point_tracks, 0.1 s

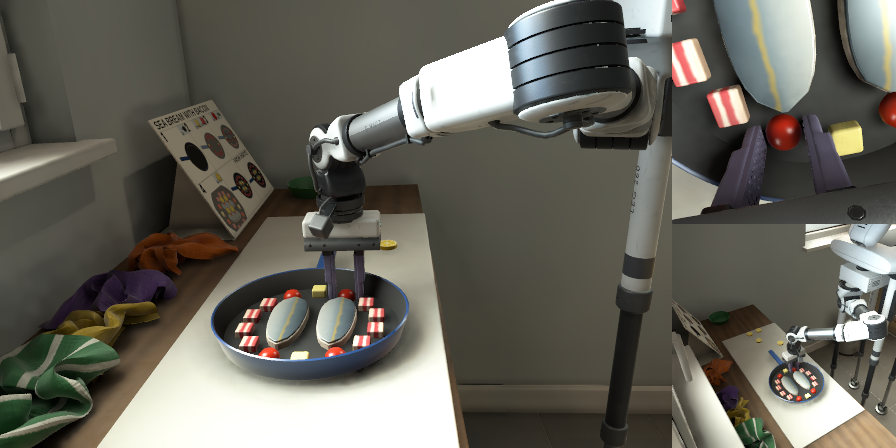R 15 101 832, 6 95 32, -99 2 12, 30. Base. Camera 391, -6 -95 -31
0: (340.5, 214.6, 0.794)
1: (361.3, 288.9, 0.829)
2: (328.9, 289.2, 0.835)
base: (0.000, 0.000, 0.000)

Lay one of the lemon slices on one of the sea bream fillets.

0: (340.3, 210.7, 0.792)
1: (364.4, 285.3, 0.827)
2: (325.5, 285.7, 0.834)
